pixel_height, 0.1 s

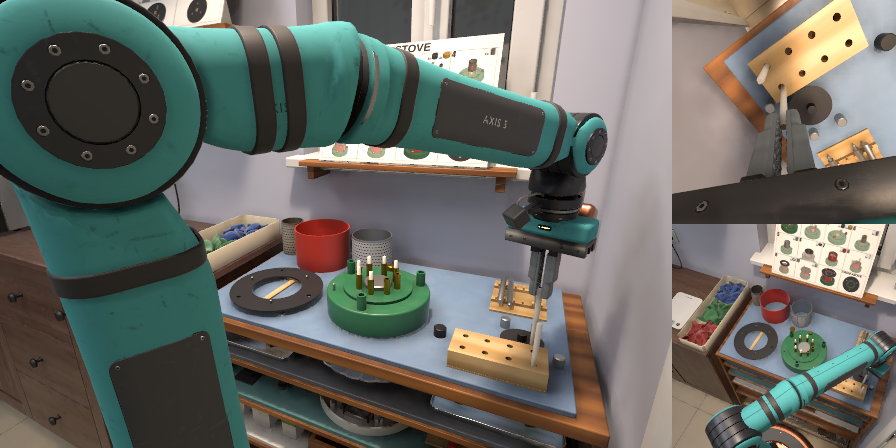R 314 287 536, 0 100 0, -67 0 74, 7. Camera 449, -1 31 95, 100 3 0

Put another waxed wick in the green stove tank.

R517262197500494500493
